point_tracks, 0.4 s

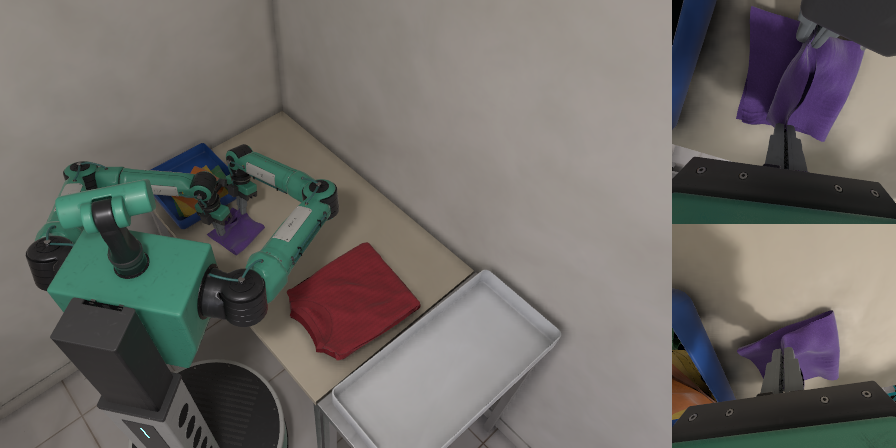R -327 -50 1926, -7 81 59, 74 44 -51, 3. L -389 24 1869, 11 68 73, 85 31 -42, 2. Base. Camera 1543, 0 -61 -79
0: (240.0, 179.3, 1.856)
1: (239.0, 207.3, 1.932)
2: (243.3, 210.1, 1.920)
10: (210.1, 205.1, 1.782)
11: (222.3, 231.1, 1.864)
12: (217.2, 229.1, 1.873)
base: (0.000, 0.000, 0.000)

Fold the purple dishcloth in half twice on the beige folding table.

0: (249.5, 181.2, 1.849)
1: (247.8, 208.9, 1.927)
2: (252.2, 212.2, 1.913)
10: (218.4, 206.3, 1.778)
11: (229.6, 232.5, 1.861)
12: (225.2, 230.4, 1.870)
base: (0.000, 0.001, 0.052)
